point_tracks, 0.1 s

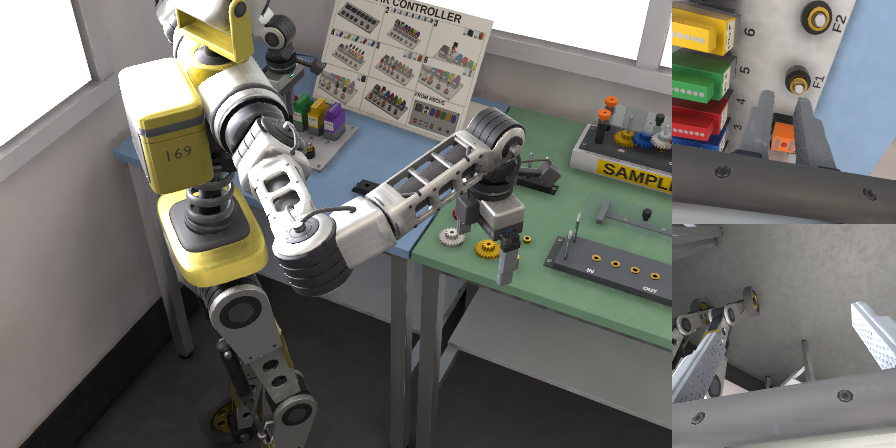R 219 40 1266, 4 75 67, 38 60 -70, 110. L -116 -261 1996, 4 74 67, -48 60 -64, 19. Base. Camera 1232, -4 -75 -67
0: (489.2, 187.0, 1.186)
1: (461.5, 223.2, 1.311)
2: (505.6, 278.1, 1.220)
10: (281.0, 66.7, 1.916)
11: (280.9, 115.5, 1.984)
12: (289.5, 106.9, 2.008)
base: (0.000, 0.000, 0.000)

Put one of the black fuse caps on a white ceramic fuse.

0: (489.2, 187.0, 1.186)
1: (461.5, 223.1, 1.311)
2: (505.7, 278.1, 1.220)
10: (283.2, 56.3, 1.909)
11: (282.9, 105.6, 1.976)
12: (291.5, 97.2, 2.001)
